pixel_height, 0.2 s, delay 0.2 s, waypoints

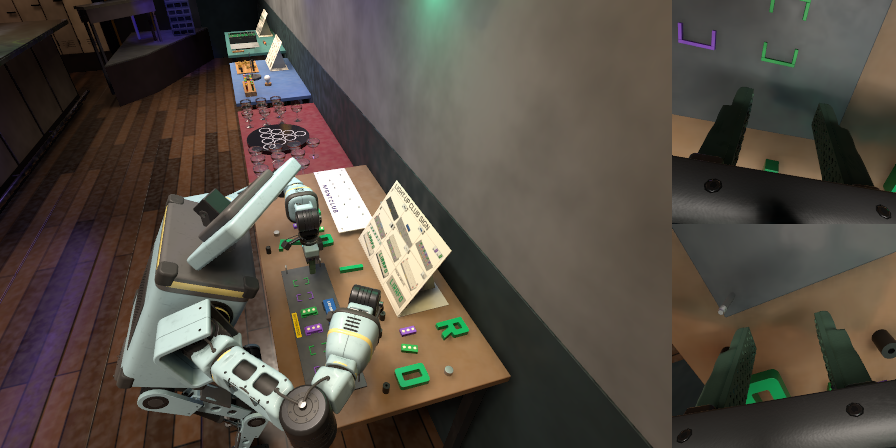R 55 927 597, -1 100 -1, -11 0 99, 46. L -110 941 948, -1 100 -1, -25 0 97, 46. Base. Camera 1018, -1 62 78, 100 2 0

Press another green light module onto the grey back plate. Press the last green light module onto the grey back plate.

R370345092500496500500 L311254080501498500500 B501500500
